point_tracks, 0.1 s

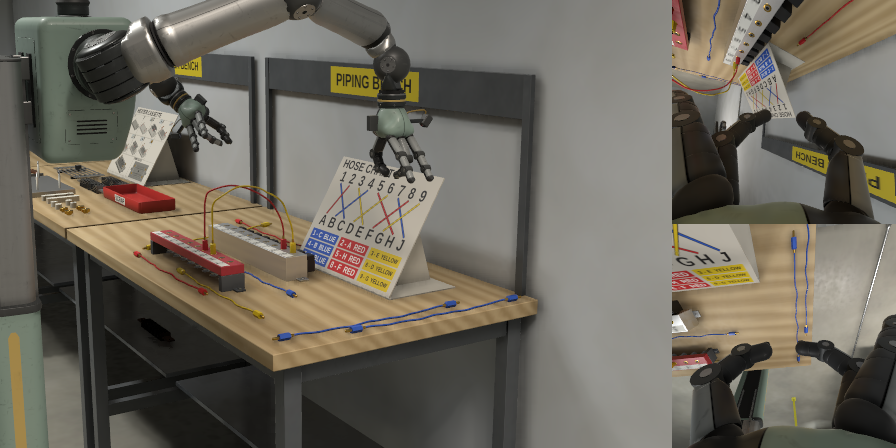R 116 -98 1968, 1 98 19, 52 16 -84, 24, tips 0 -22 129, 23 103 129, 0 20 131, -23 102 129. L -309 -227 2546, 72 67 -18, 40 -19 89, 28, tips 0 24 145, 23 -100 131, 0 -22 146, -23 -100 131. Base. Camera 608, 0 -98 -21
0: (390.6, 119.0, 1.945)
1: (384.5, 175.2, 1.986)
2: (396.4, 177.6, 1.950)
3: (0.000, -0.022, 0.129)
4: (0.023, 0.103, 0.129)
5: (0.000, 0.020, 0.131)
6: (-0.023, 0.102, 0.129)
10: (190.4, 110.6, 2.568)
11: (225.5, 138.2, 2.568)
12: (216.4, 140.2, 2.525)
13: (0.000, 0.024, 0.145)
14: (0.023, -0.100, 0.131)
15: (0.000, -0.022, 0.146)
16: (-0.023, -0.100, 0.131)
base: (0.000, 0.000, 0.000)

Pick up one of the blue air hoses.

0: (390.4, 118.9, 1.946)
1: (384.4, 175.1, 1.986)
2: (396.2, 177.5, 1.950)
5: (0.000, 0.020, 0.130)
6: (-0.023, 0.102, 0.130)
10: (190.2, 110.6, 2.569)
11: (225.4, 138.2, 2.568)
12: (216.2, 140.2, 2.525)
14: (0.023, -0.103, 0.129)
15: (0.000, -0.023, 0.146)
16: (-0.023, -0.103, 0.129)
base: (-0.004, -0.041, 0.006)
